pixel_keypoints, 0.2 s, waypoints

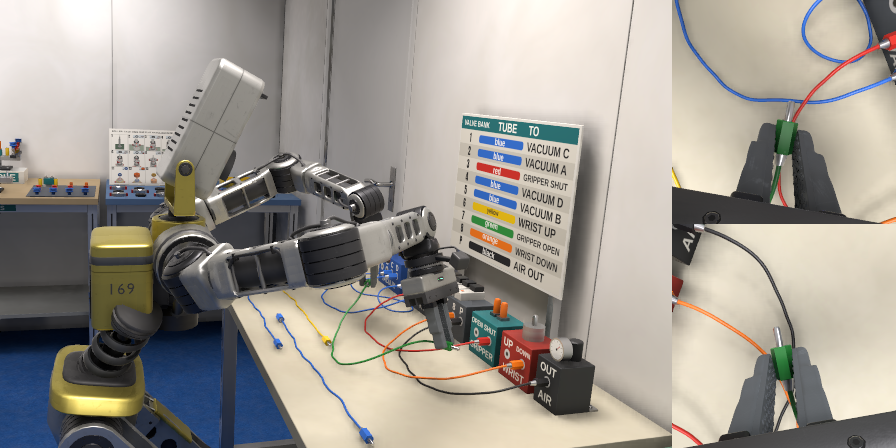R 190 205 1206, 23 97 -5, -62 11 -77, 15. L 73 129 1561, 4 84 53, 96 12 -27, 15. Base. Camera 521, 6 -98 -19

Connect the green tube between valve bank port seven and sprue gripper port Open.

R592568518613660523607667525 L537519497547587495536584497 B500500500
